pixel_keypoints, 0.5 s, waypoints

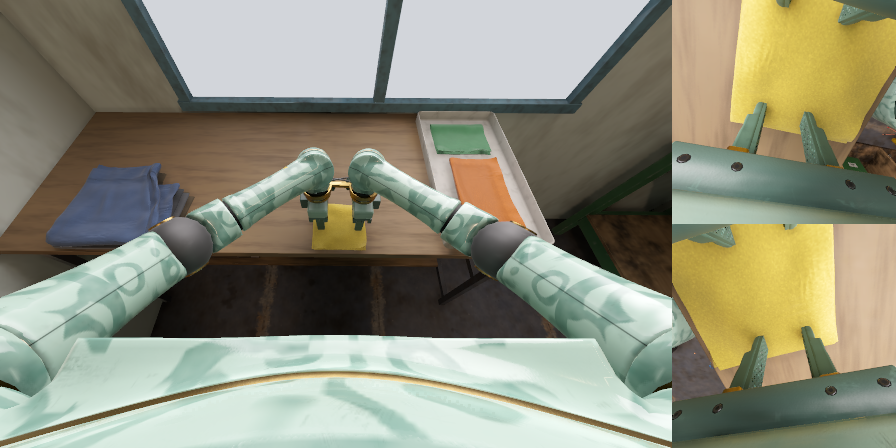R 63 -13 713, -2 50 87, 1 -87 50, 40. L -42 -16 714, 2 50 87, 0 87 -50, 40. Base. Head 0 60. Camera 1408, 0 -50 -87

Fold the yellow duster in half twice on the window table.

R526455504521508501521477506 L481455504484505504485478503 B500500500 E500498
